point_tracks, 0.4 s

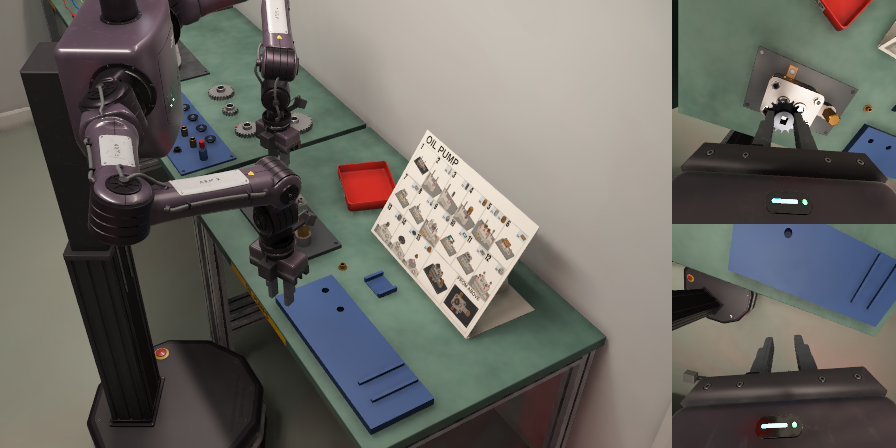R -109 141 1540, 0 77 64, 82 37 -45, 29. L -141 -142 1921, 0 77 64, 72 44 -53, 27. Base. Camera 1256, 0 -77 -63
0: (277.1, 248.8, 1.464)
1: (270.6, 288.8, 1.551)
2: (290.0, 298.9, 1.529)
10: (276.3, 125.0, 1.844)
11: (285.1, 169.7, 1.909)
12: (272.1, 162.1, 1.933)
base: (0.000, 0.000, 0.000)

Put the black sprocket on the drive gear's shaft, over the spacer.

0: (277.2, 248.3, 1.464)
1: (270.7, 288.3, 1.552)
2: (290.0, 298.4, 1.530)
10: (275.8, 127.3, 1.848)
11: (281.0, 169.9, 1.918)
12: (275.2, 166.4, 1.930)
